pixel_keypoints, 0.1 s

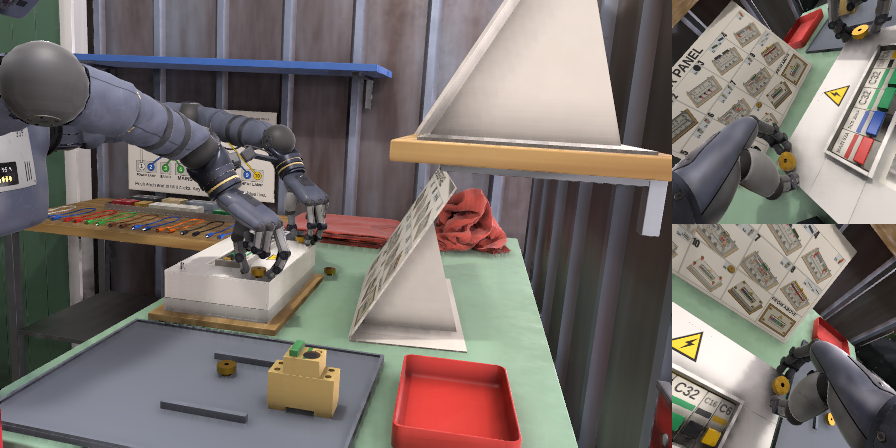R -131 74 983, -5 98 19, 97 9 -22, 32, tips 15 23 124, 24 71 125, 6 70 125, -10 41 61, -22 40 55. L -73 27 1246, -6 98 20, -73 -18 66, 34, tips 16 -22 125, 24 -71 126, 6 -72 126, -10 -40 62, -21 -40 55. Base. Camera 1192, 5 -98 -19

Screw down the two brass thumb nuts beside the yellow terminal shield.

R424459499406563492439564509t500499501i500500500m500500500r500500504l500500502 L468435500453515495477520505t500500500i500500500m500501500r500500501l500500503 B500500500
